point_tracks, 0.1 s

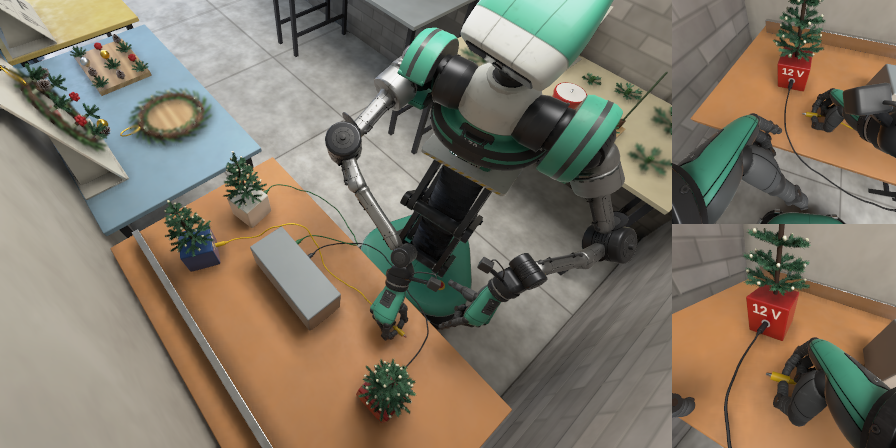R 164 289 966, 30 74 60, -71 59 -38, 1, tips 18 34 106, 18 56 108, 6 44 66, -10 40 59, -21 40 53. L 290 211 934, -46 8 88, 28 -93 23, 70, tips 15 12 123, 15 -103 124, 7 -43 74, -10 -40 66, -21 -39 59. Base. Camera 1776, 2 -52 -85
0: (386.5, 303.7, 0.894)
1: (398.7, 328.1, 0.970)
2: (393.7, 333.5, 0.962)
3: (0.018, 0.034, 0.106)
4: (0.018, 0.056, 0.108)
5: (0.006, 0.044, 0.066)
6: (-0.010, 0.040, 0.059)
7: (-0.021, 0.040, 0.053)
10: (485.2, 310.8, 0.828)
11: (450.3, 287.6, 0.945)
12: (443.0, 321.8, 0.924)
13: (0.015, 0.012, 0.123)
14: (0.015, -0.103, 0.124)
15: (0.007, -0.043, 0.074)
16: (-0.010, -0.040, 0.066)
17: (-0.021, -0.039, 0.059)
base: (0.000, 0.000, 0.000)

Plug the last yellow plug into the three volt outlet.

0: (387.2, 302.2, 0.884)
1: (399.4, 327.0, 0.960)
2: (394.6, 332.3, 0.952)
3: (0.018, 0.042, 0.103)
4: (0.020, 0.048, 0.104)
5: (0.006, 0.044, 0.064)
6: (-0.010, 0.040, 0.057)
7: (-0.021, 0.041, 0.052)
10: (485.1, 310.9, 0.829)
11: (450.3, 287.6, 0.945)
12: (442.9, 321.9, 0.924)
13: (0.015, 0.012, 0.124)
14: (0.015, -0.105, 0.124)
